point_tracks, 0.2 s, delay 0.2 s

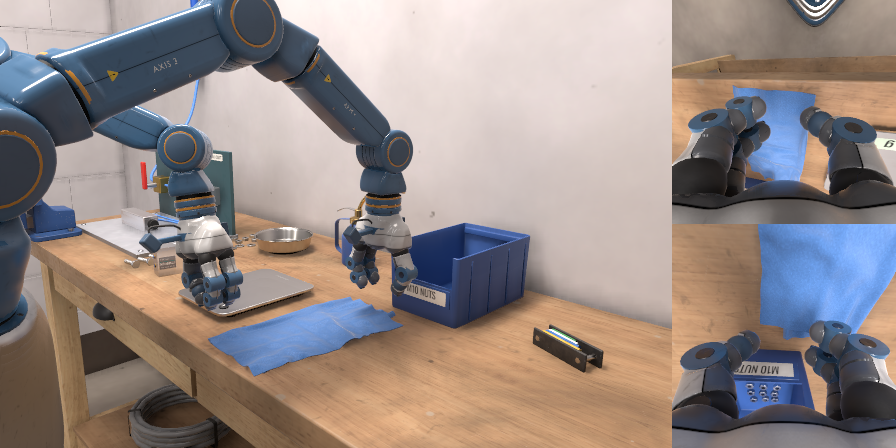R 79 93 944, 0 97 22, -69 -16 71, 45, tips 0 -35 116, 15 33 117, -15 33 117. L -191 104 838, 15 99 7, -66 4 75, 30, tips 0 27 116, 15 -26 117, -15 -25 117. Camera 385, 0 -97 -23
0: (382.2, 208.5, 0.917)
1: (395.6, 282.0, 0.921)
2: (367.2, 273.2, 0.967)
3: (0.000, -0.035, 0.116)
4: (0.015, 0.033, 0.117)
5: (-0.015, 0.033, 0.117)
10: (195.9, 213.2, 0.830)
11: (201.0, 290.6, 0.857)
12: (217.2, 292.2, 0.820)
13: (0.000, 0.027, 0.116)
14: (0.015, -0.026, 0.117)
15: (-0.015, -0.025, 0.117)

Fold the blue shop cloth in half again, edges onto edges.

0: (380.9, 213.1, 0.911)
1: (400.6, 286.5, 0.918)
2: (359.7, 278.3, 0.958)
3: (0.000, -0.041, 0.116)
4: (0.015, 0.039, 0.117)
5: (-0.015, 0.039, 0.117)
10: (196.0, 213.2, 0.830)
11: (200.9, 290.6, 0.857)
12: (217.3, 292.2, 0.820)
